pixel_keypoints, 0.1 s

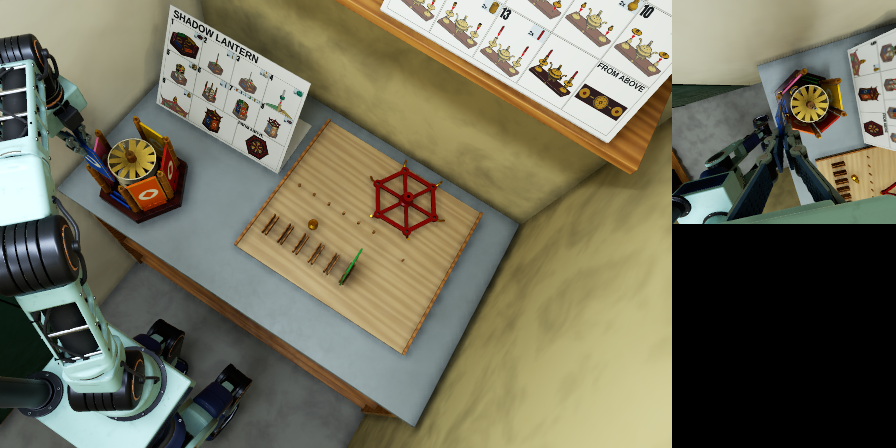R -532 -164 1045, -12 34 93, 54 -77 35, 4. Base. Camera 1321, 12 -33 -93

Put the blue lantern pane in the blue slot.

R227341512246391512252382509 B500500500
